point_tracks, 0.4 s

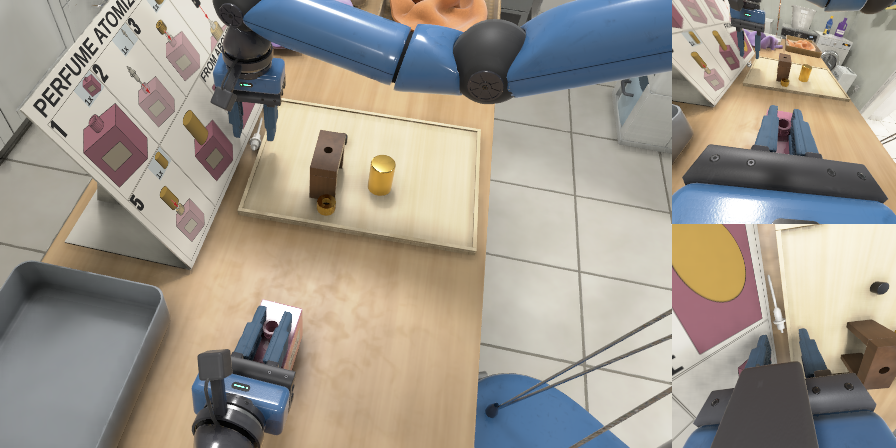R -128 -151 911, -5 59 80, 99 11 -3, 42. L -74 116 671, 21 -60 77, 97 21 -10, 20. Base. Camera 703, 5 -60 -80
0: (248.0, 65.2, 0.814)
1: (234.3, 125.0, 0.912)
2: (273.2, 129.2, 0.910)
10: (235.7, 410.8, 0.579)
11: (287.8, 326.7, 0.669)
12: (255.0, 318.9, 0.673)
base: (0.000, 0.000, 0.000)

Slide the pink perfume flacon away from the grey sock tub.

0: (248.2, 65.1, 0.814)
1: (234.4, 125.0, 0.911)
2: (273.4, 129.2, 0.910)
10: (237.0, 413.5, 0.580)
11: (286.6, 328.5, 0.670)
12: (258.8, 321.8, 0.674)
